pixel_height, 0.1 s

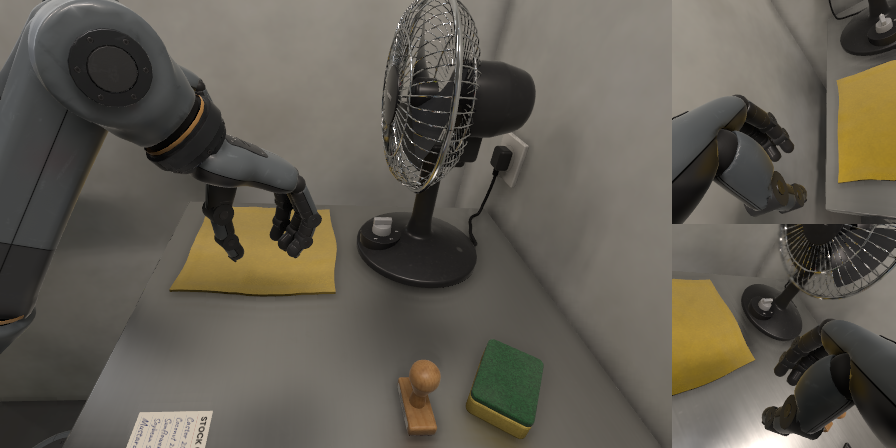R -68 248 341, 2 100 1, 83 -2 56, 35, tips 17 20 124, 26 71 125, 6 72 125, -15 72 121. L -247 248 656, 2 100 0, -83 2 -56, 37, tips 17 -18 124, 26 -71 125, 6 -71 125, -15 -73 121. Camera 403, 3 55 84, 100 -6 0

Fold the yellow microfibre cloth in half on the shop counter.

R250243143500507499486t501513497i499491498m500495499r500499500 L191136144501507500485t501486497i499509498m500506499r500502500
